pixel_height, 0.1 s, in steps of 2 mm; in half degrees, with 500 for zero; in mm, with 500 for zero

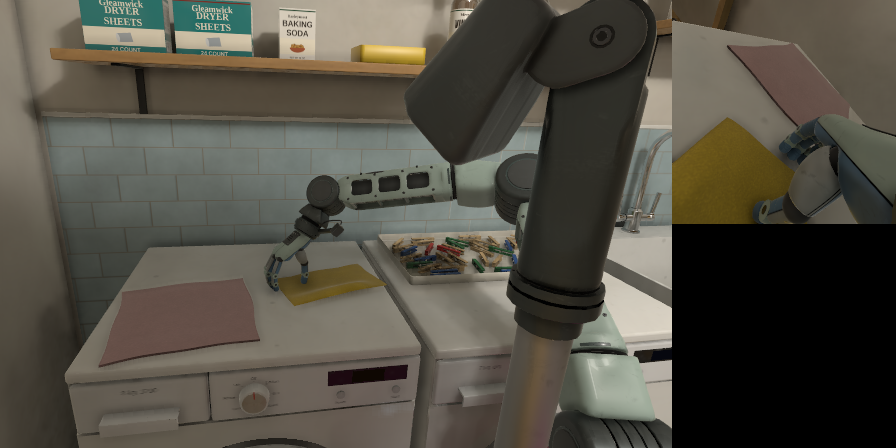R -92 427 863, 3 100 -2, -87 2 -49, 55, tips 13 5 104, 18 73 105, 3 73 105, -11 74 102, -23 76 91. Camera 1294, 1 31 95, 100 -3 0

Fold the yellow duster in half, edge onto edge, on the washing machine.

R289283431500500500501t500500500i500500500m500500500r500500500l500500500
